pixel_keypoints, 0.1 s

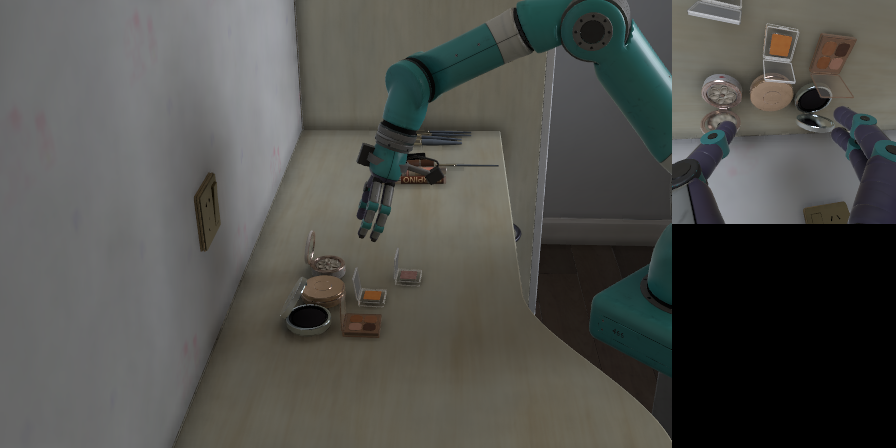R 46 -4 1331, -31 91 29, 9 33 -94, 76, tips 0 -45 122, 10 45 123, -10 45 123. Camera 750, -4 -89 -46

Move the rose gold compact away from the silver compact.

R541414513506502507524536516t500500499i500500500m500500500
